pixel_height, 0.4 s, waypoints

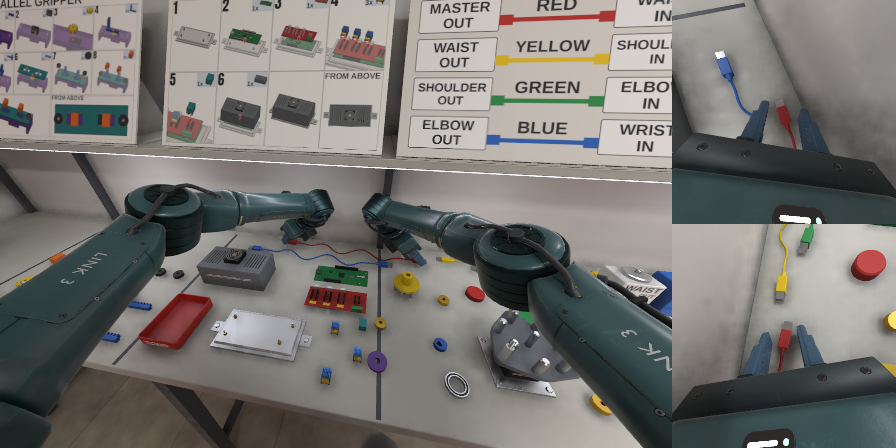R 231 414 490, 63 77 9, 16 -2 -99, 36. L -138 408 575, -47 77 44, 69 0 73, 41. Base. Camera 436, 0 53 85, 100 0 0

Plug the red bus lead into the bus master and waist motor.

R416258012500500500500 L291239017499501500500 B500500500
